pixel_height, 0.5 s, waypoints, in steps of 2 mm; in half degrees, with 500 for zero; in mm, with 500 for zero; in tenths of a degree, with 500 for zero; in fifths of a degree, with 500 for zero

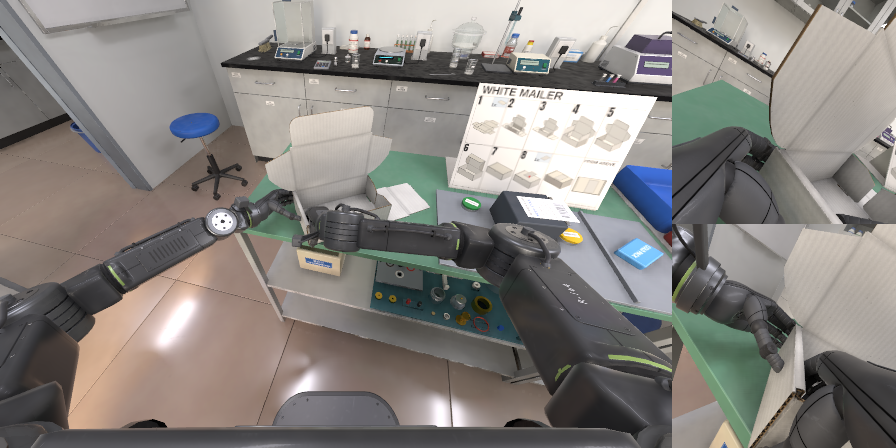R -65 451 376, -27 95 15, -20 -21 96, 55, tips 13 5 104, 19 72 106, 3 73 105, -11 73 102, -24 75 92. L -100 422 449, 96 28 6, 6 0 -100, 81, tips 11 11 102, 17 -81 106, 3 -89 105, -10 -90 102, -24 -88 86. Base. Head 0 48. Camera 1274, 0 75 67, 100 0 0

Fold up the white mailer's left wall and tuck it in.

R310231410499498500484t498505501i501496500r500500500l500500500 L299203426500499500487t508496501i500504501m500500500r500500500l500500501 B500500500 E499500
